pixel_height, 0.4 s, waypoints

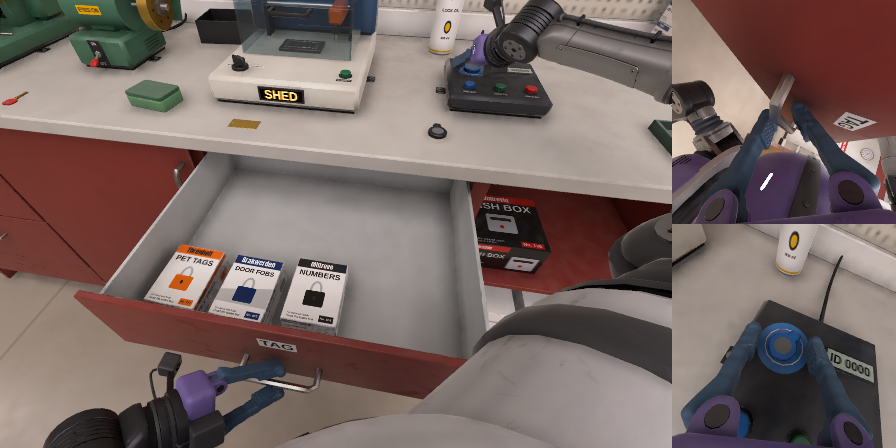R 305 285 743, -1 55 84, 100 0 1, 56. L -90 487 145, 76 43 48, 11 -82 56, 20. Camera 525, 0 74 68, 100 0 0

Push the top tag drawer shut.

R482044281499499500507 L280351039501492506530
